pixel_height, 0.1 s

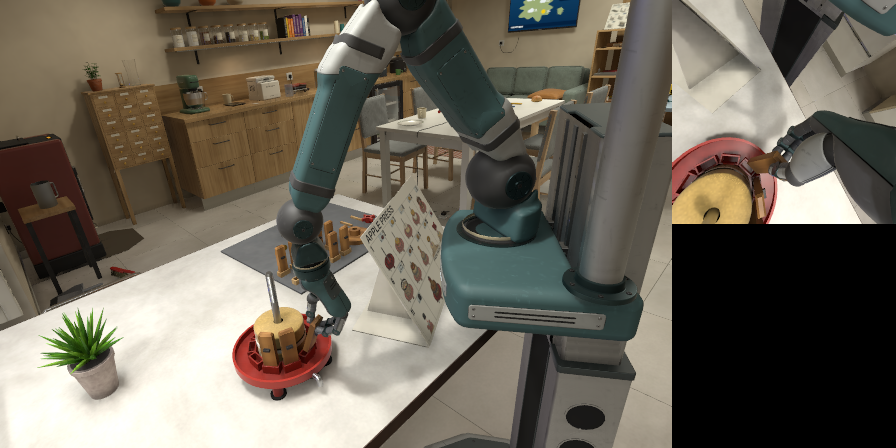R -84 496 626, -46 84 28, 77 54 -34, 8, tips 16 35 125, 24 59 125, 7 58 125. Base. Camera 656, -4 42 91, 100 9 0

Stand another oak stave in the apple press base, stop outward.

R313321156500499497492t501507498i499495498m500496498 B500500500
